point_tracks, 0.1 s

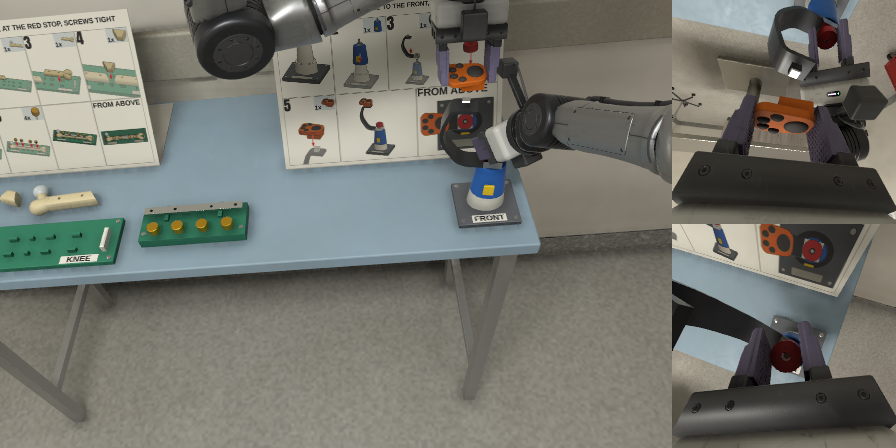R 256 -133 946, -24 3 97, 88 -42 23, 31. L 187 -217 825, 8 84 54, 100 -7 -5, 55. Camera 1637, -8 -60 -79
0: (532.6, 128.4, 0.830)
1: (478.1, 148.1, 0.941)
2: (503.3, 136.1, 0.952)
10: (469.0, -18.0, 0.760)
11: (491.9, 69.1, 0.823)
12: (439.2, 73.2, 0.827)

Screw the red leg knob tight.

0: (527.4, 130.7, 0.831)
1: (484.8, 144.4, 0.947)
2: (495.4, 140.5, 0.950)
10: (469.1, -18.3, 0.760)
11: (488.4, 69.1, 0.823)
12: (442.7, 72.7, 0.827)
